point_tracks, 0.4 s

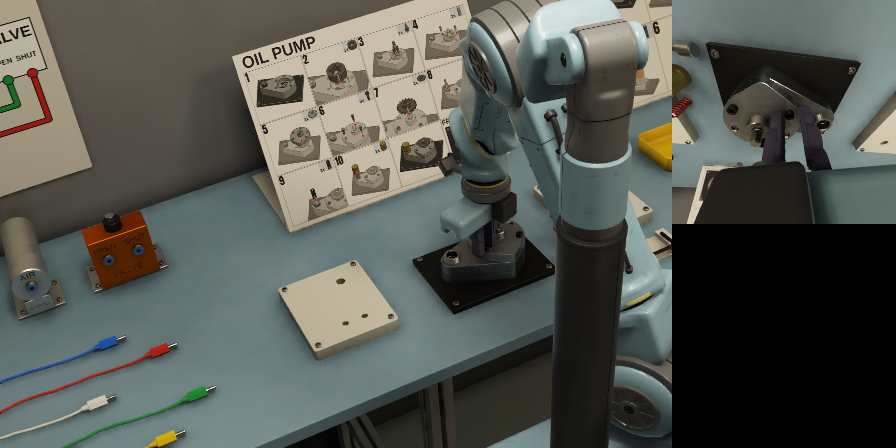R 222 23 1395, 12 78 61, -73 48 -48, 16. Camera 972, -12 -78 -61
0: (484.6, 172.0, 1.322)
1: (494.5, 232.8, 1.403)
2: (478.6, 244.8, 1.386)

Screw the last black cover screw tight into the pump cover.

0: (482.4, 170.8, 1.325)
1: (485.7, 229.8, 1.411)
2: (484.1, 245.1, 1.384)
